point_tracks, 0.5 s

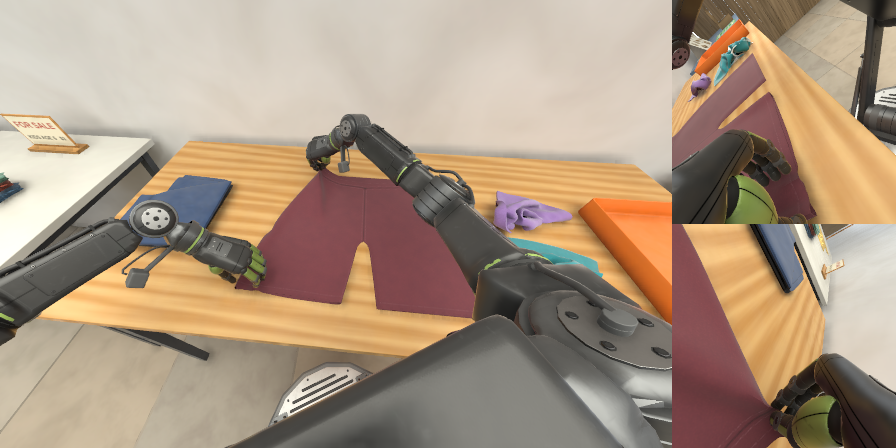R -54 -196 769, 1 25 97, -99 -10 4, 0, tips 18 44 124, 21 58 127, 4 52 125, -12 47 122, -27 49 109. L -219 134 534, 2 64 77, -99 -6 8, 44, tips 15 -17 125, 21 -76 125, 4 -77 126, -12 -77 122, -28 -79 110. Base. Head -22 50. Camera 529, 0 -64 -77
0: (316.1, 145.4, 0.653)
1: (322.2, 166.1, 0.769)
2: (316.4, 165.6, 0.770)
3: (0.018, 0.044, 0.124)
4: (0.021, 0.058, 0.127)
5: (0.004, 0.052, 0.125)
6: (-0.012, 0.047, 0.122)
7: (-0.027, 0.049, 0.109)
10: (222.2, 252.3, 0.441)
11: (230.1, 278.2, 0.536)
12: (255.9, 280.4, 0.531)
13: (0.015, -0.017, 0.125)
14: (0.021, -0.076, 0.125)
15: (0.004, -0.077, 0.126)
16: (-0.012, -0.077, 0.122)
17: (-0.028, -0.079, 0.110)
base: (0.000, 0.000, 0.000)
head: (-0.386, 0.873)

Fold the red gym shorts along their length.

0: (316.1, 145.3, 0.653)
1: (322.2, 166.1, 0.769)
2: (316.5, 165.6, 0.770)
3: (0.016, 0.057, 0.118)
4: (0.020, 0.044, 0.123)
5: (0.004, 0.049, 0.124)
10: (217.2, 249.3, 0.435)
11: (226.0, 276.1, 0.530)
12: (252.2, 278.4, 0.524)
15: (0.004, -0.077, 0.125)
